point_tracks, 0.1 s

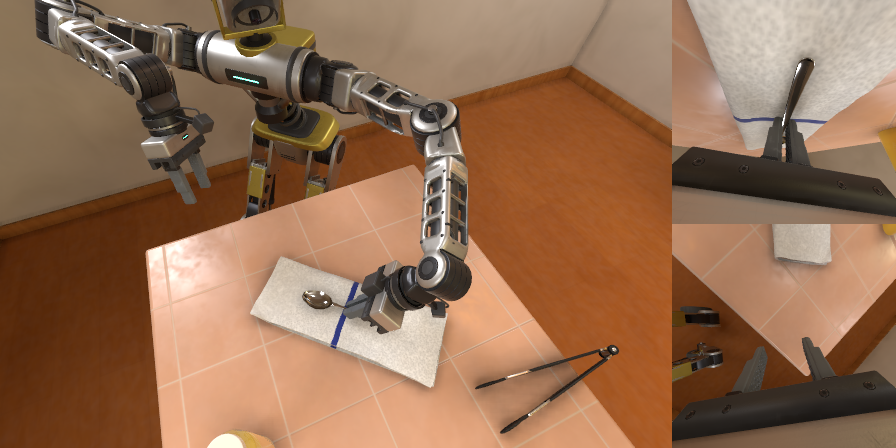R -274 -68 651, 15 80 58, -16 60 -79, 50. L 31 160 622, -59 41 69, -35 64 -68, 7. Camera 628, -2 -58 -81
0: (169.0, 129.7, 0.581)
1: (204.0, 179.7, 0.678)
2: (186.8, 198.0, 0.623)
10: (397.7, 291.0, 0.539)
11: (349.2, 314.2, 0.613)
12: (353.6, 302.5, 0.631)

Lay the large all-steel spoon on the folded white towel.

0: (169.0, 129.7, 0.581)
1: (204.0, 179.7, 0.678)
2: (186.7, 198.1, 0.623)
10: (397.8, 291.5, 0.539)
11: (348.1, 317.2, 0.608)
12: (354.8, 299.9, 0.635)
